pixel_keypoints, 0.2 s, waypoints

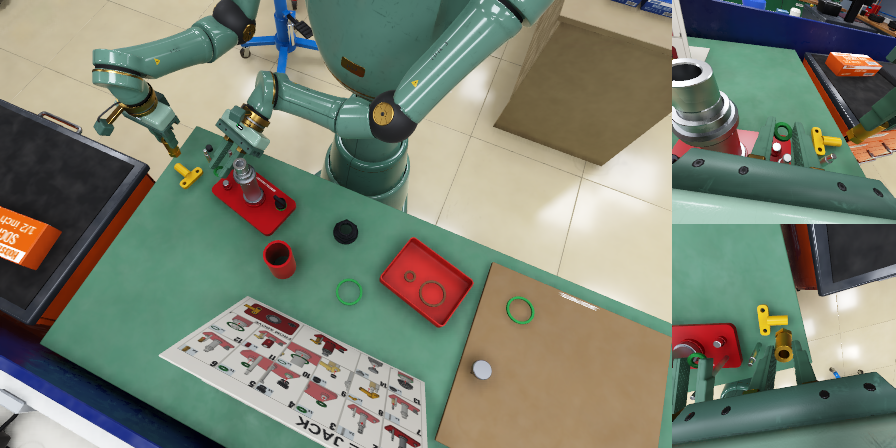R -386 -193 863, -1 37 93, -88 -44 17, 23. L -263 -126 856, -60 77 19, -73 -63 25, 24. Base. Camera 853, 1 -37 -93

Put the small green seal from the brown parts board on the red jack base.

R306321499335375502328370497 L415358518380414517391429519
